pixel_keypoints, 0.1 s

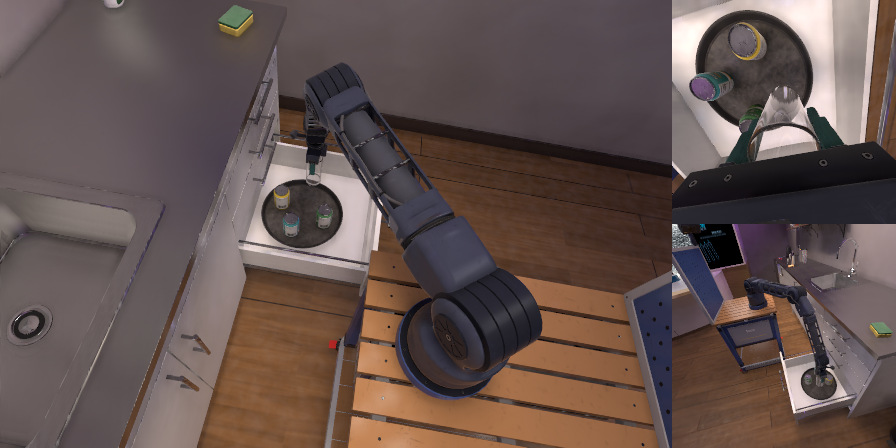R -87 -231 1551, -9 51 86, 15 -84 51, 63. Camera 1469, 9 -51 -86

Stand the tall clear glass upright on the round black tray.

R478386513475427514478406510
